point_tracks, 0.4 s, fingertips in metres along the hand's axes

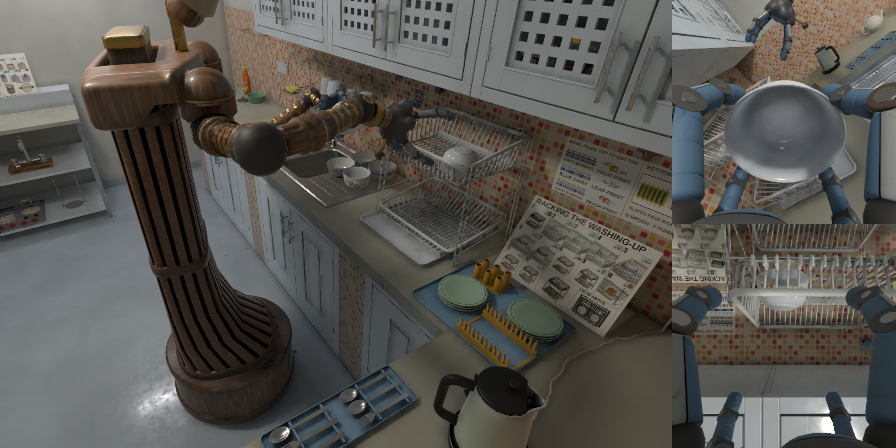R 282 -295 1319, 76 9 64, -13 -95 29, 188, tips 0 -104 179, 104 0 179, 0 104 179, -104 0 179. L 30 -459 1753, 50 51 -70, -86 19 -48, 129, tips 0 74 178, 72 -1 179, -1 -75 179, -77 -1 179. Base. Camera 980, 0 -84 -54
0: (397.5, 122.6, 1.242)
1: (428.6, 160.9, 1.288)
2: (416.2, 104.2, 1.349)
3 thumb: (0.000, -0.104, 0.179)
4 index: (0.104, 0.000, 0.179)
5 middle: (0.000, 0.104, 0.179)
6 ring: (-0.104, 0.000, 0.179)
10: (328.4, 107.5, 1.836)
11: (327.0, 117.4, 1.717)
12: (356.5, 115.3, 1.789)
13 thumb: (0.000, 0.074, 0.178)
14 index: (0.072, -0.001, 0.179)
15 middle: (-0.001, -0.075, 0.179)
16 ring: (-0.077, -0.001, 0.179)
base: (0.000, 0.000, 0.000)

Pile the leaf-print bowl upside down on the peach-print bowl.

0: (397.5, 122.7, 1.242)
1: (428.6, 161.0, 1.288)
2: (416.1, 104.2, 1.349)
3 thumb: (0.000, -0.105, 0.179)
10: (332.7, 105.7, 1.824)
11: (329.5, 110.2, 1.699)
12: (358.2, 106.3, 1.745)
13 thumb: (0.000, 0.058, 0.177)
14 index: (0.049, -0.001, 0.176)
15 middle: (0.000, -0.050, 0.176)
16 ring: (-0.053, -0.001, 0.177)
